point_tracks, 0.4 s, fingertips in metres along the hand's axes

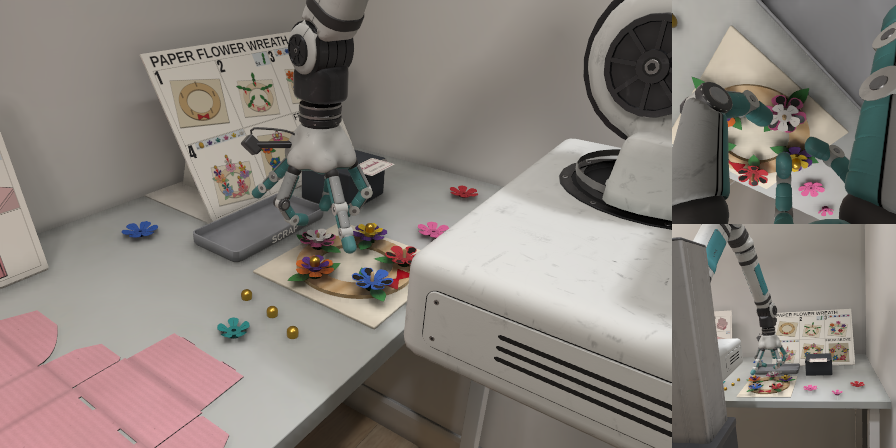R -25 -8 868, -2 89 45, 76 -27 58, 46, tips 0 -31 132, 113 -37 129, 18 25 133, -18 25 133, -109 -35 133. Base. Camera 442, 3 -89 -45
0: (319.2, 141.8, 0.814)
1: (301.2, 223.4, 0.849)
2: (335.1, 211.8, 0.887)
3 thumb: (0.000, -0.031, 0.132)
4 index: (0.113, -0.037, 0.129)
5 middle: (0.018, 0.025, 0.133)
6 ring: (-0.018, 0.025, 0.133)
7 little: (-0.109, -0.035, 0.133)
base: (0.000, 0.000, 0.000)

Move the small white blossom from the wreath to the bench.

0: (317.9, 148.1, 0.817)
1: (299.4, 229.0, 0.852)
2: (333.6, 217.4, 0.890)
4 index: (0.113, -0.036, 0.129)
5 middle: (0.018, 0.025, 0.132)
6 ring: (-0.018, 0.025, 0.132)
7 little: (-0.113, -0.036, 0.129)
